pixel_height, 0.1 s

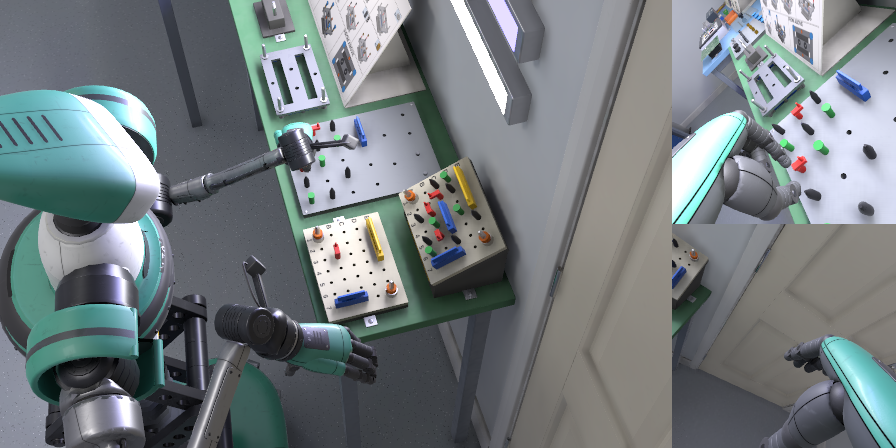R -69 1312 603, 0 100 0, 99 0 14, 96, tips 15 -12 123, 21 106 124, 4 106 125, -13 107 122, -28 104 102. L -133 1578 1186, 0 100 6, 13 6 -99, 8, tips 15 -31 124, 15 -63 126, 6 -44 74, -10 -40 66, -21 -40 59. Base. Camera 1652, -4 84 55, 100 4 0

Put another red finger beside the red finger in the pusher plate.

R328363340t500500500 L301153060501481501499t500500500i500501500m500500500r500500500l500500500 B500500500
